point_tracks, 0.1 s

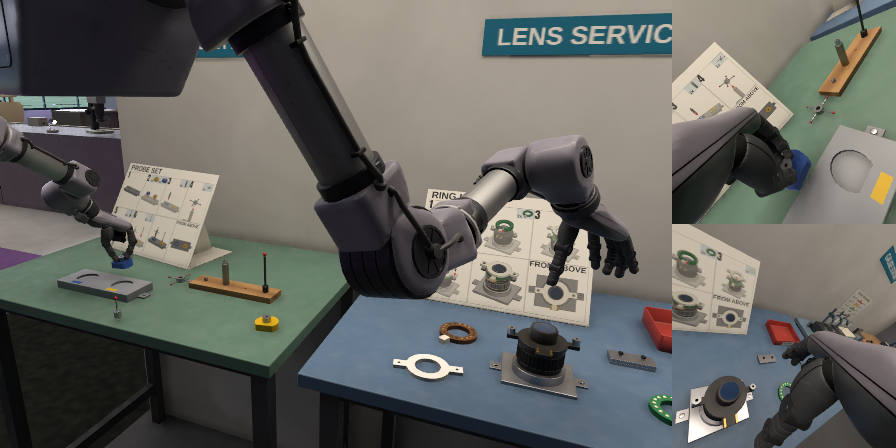R 403 80 760, 0 94 34, 91 -15 40, 96, tips 15 -12 123, 26 105 124, 5 106 125, -16 106 122, -40 102 103. L -585 86 1248, -1 94 35, -72 23 -65, 11, tips 15 -32 124, 21 -58 125, 5 -59 125, -12 -43 56, -28 -40 51. Base. Camera 1399, 2 -96 -28
0: (590.8, 201.9, 0.719)
1: (552.2, 277.7, 0.737)
2: (600.8, 264.4, 0.783)
3: (0.015, -0.012, 0.123)
4: (0.026, 0.105, 0.124)
5: (0.005, 0.106, 0.125)
6: (-0.016, 0.106, 0.122)
7: (-0.040, 0.102, 0.103)
10: (113.5, 212.9, 1.206)
11: (114.5, 256.1, 1.238)
12: (126.4, 252.9, 1.258)
13: (0.015, -0.032, 0.124)
14: (0.021, -0.058, 0.125)
15: (0.005, -0.059, 0.125)
16: (-0.012, -0.043, 0.056)
17: (-0.028, -0.040, 0.051)
base: (0.000, 0.000, 0.000)

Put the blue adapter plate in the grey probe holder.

0: (590.8, 201.7, 0.719)
1: (552.3, 277.6, 0.737)
2: (600.9, 264.3, 0.783)
10: (96.5, 214.2, 1.197)
11: (100.3, 257.1, 1.232)
12: (108.2, 255.1, 1.244)
13: (0.016, -0.046, 0.120)
14: (0.021, -0.052, 0.123)
15: (0.005, -0.053, 0.123)
16: (-0.012, -0.042, 0.056)
17: (-0.027, -0.040, 0.051)
